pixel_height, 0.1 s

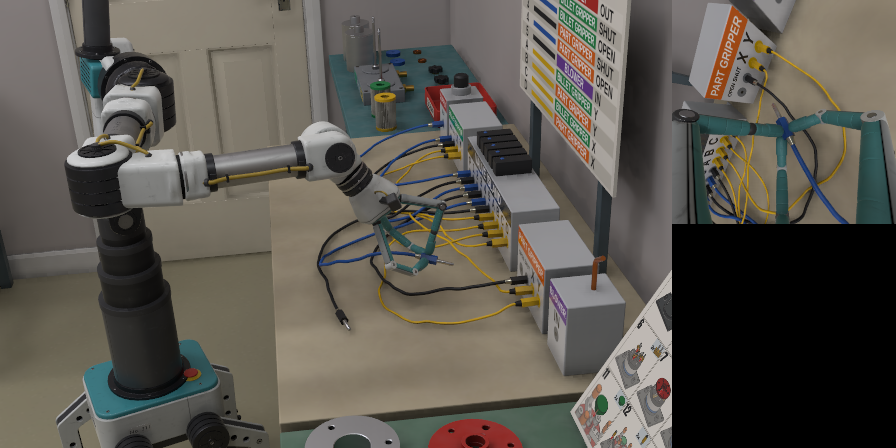R 122 798 1412, 61 79 -1, -79 61 1, 9, tips 0 -7 163, 12 7 168, -11 3 168. Base. Camera 877, -3 45 89, 100 6 0

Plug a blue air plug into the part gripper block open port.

R448265073492485500491t500502499i492496496m507498496 B500500500
